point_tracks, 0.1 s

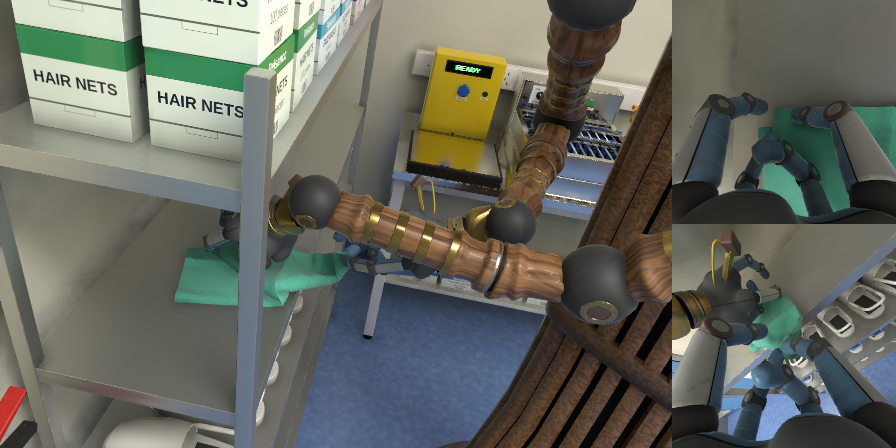R 28 59 971, -93 21 31, 34 83 44, 0, tips 0 -45 179, 9 0 177, 0 -26 113, -10 0 178. L -200 39 1012, -60 25 76, 77 -6 63, 35, tips 0 28 178, 44 0 179, 0 -27 179, 26 0 114. Camera 1571, 12 -84 -54
0: (414.4, 242.1, 0.934)
1: (348.6, 250.7, 0.967)
2: (352.1, 259.5, 0.976)
3: (0.000, -0.045, 0.179)
4: (0.009, 0.000, 0.177)
5: (0.000, -0.026, 0.113)
6: (-0.010, 0.000, 0.178)
10: (261.0, 228.0, 0.921)
11: (242.5, 242.4, 1.030)
12: (216.5, 244.9, 0.995)
13: (0.000, 0.028, 0.178)
14: (0.044, 0.000, 0.179)
15: (0.000, -0.027, 0.179)
16: (0.026, 0.000, 0.114)

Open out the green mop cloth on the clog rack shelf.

0: (414.3, 242.1, 0.934)
1: (348.5, 250.6, 0.967)
2: (352.1, 259.4, 0.976)
4: (0.004, 0.000, 0.174)
5: (0.000, -0.026, 0.114)
6: (-0.005, 0.000, 0.176)
10: (262.4, 227.6, 0.926)
11: (243.6, 242.3, 1.034)
12: (218.8, 244.6, 1.000)
13: (0.000, 0.024, 0.181)
16: (0.025, 0.000, 0.114)
